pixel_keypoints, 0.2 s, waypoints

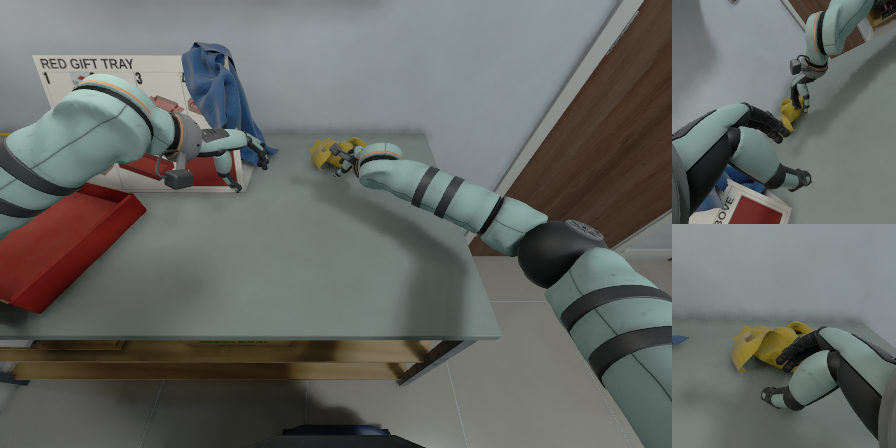R 11 -143 650, -58 22 78, 42 -74 53, 32, tips 13 17 104, 18 62 105, 3 61 105. L -155 -89 462, 13 50 85, -63 71 -32, 49, tips 13 -9 105, 18 -69 105, 4 -70 105. Base. Head 0 36. Camera 1248, 0 -63 -78

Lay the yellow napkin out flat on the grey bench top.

R541366483507416492513399485t500500500m500500500 L395329580412427567435395562t500500500i500500500m500500500 B500500500 E501501
